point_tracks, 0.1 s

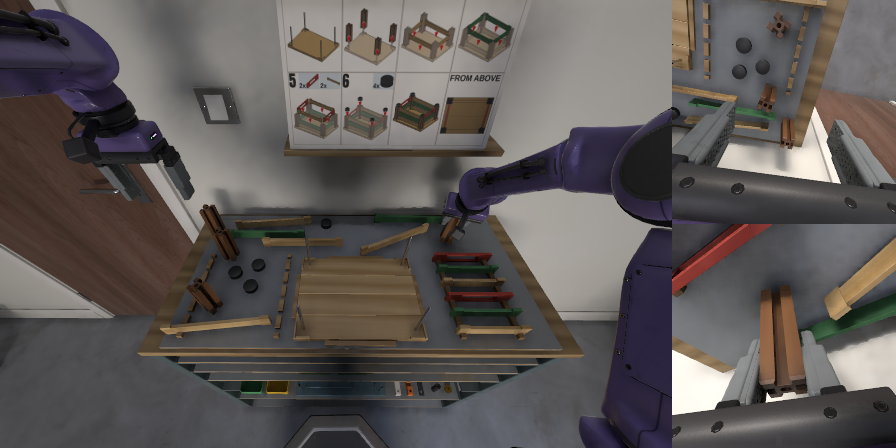R 338 -9 700, 14 33 93, -94 -24 23, 36. L -331 -62 454, 0 69 72, -100 1 -1, 94. Base. Camera 591, 0 -69 -73
0: (467.6, 203.1, 0.589)
1: (462.5, 222.4, 0.694)
2: (442.2, 217.8, 0.707)
10: (115.9, 127.3, 0.367)
11: (127.2, 190.2, 0.453)
12: (188.6, 189.7, 0.454)
base: (0.000, 0.000, 0.000)

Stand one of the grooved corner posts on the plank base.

0: (471.7, 195.8, 0.564)
1: (463.8, 216.5, 0.671)
2: (446.5, 212.7, 0.681)
10: (115.5, 127.4, 0.366)
11: (126.9, 190.3, 0.453)
12: (188.4, 189.7, 0.454)
